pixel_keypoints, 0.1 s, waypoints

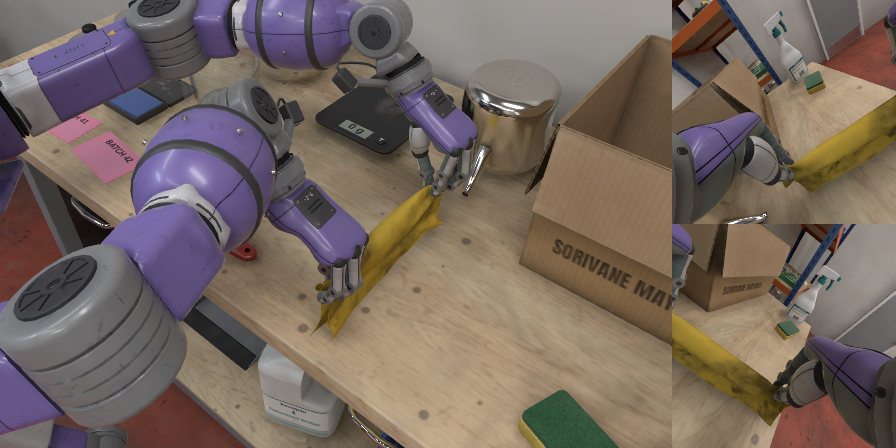R 1 66 740, 4 72 69, 81 38 -44, 0, tips 16 40 125, 23 53 126, 3 52 126, -13 47 122. L 137 -54 860, 4 73 69, -78 -41 47, 0, tips 14 -37 126, 21 -51 126, 4 -51 126, -13 -47 122. Camera 1572, -1 -71 -70

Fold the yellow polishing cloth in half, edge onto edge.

R496457486492566488506577488t501523491i497485494m501494497r500500500 L610319485595427488608435488t503475491i498514494m500507497r500500500
